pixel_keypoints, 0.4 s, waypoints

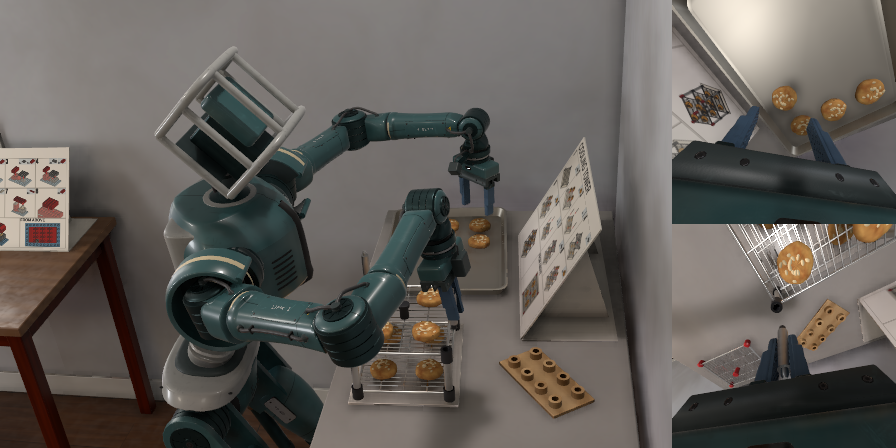R 212 153 1556, 28 87 40, 42 -48 77, 14. L 338 -47 2086, 11 87 49, -58 -34 74, 68. Base. Camera 1127, -11 -87 -49

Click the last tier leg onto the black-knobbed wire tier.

R593559509607649513611639506 L637402500627461500652478500 B500500500
